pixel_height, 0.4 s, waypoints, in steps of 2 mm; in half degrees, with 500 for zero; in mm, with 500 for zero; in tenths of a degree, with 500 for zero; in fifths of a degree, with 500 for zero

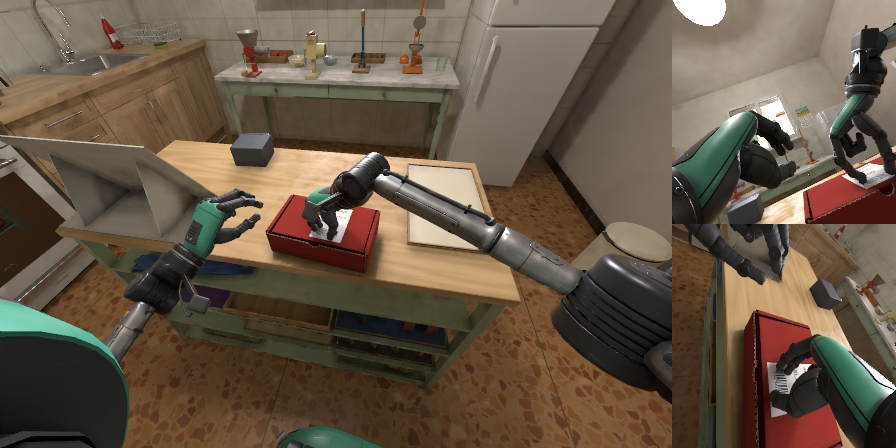R -40 430 412, 0 100 1, -67 -1 74, 30, tips 15 25 124, 24 69 125, 6 70 126, -10 40 66, -22 39 60. L -178 352 396, 59 36 73, -12 93 -35, 14, tips 15 -33 124, 24 -62 125, 7 -61 125, -10 -40 66, -21 -39 60. Base. Head 18 40. Camera 1338, -2 71 71, 100 3 0

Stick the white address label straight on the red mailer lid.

R321233453499500500501t500499500i500500500m501499499r500500500l500500500 L253210493500499500501t500500500i500500500m500500500r500500499l500500501 B500500500
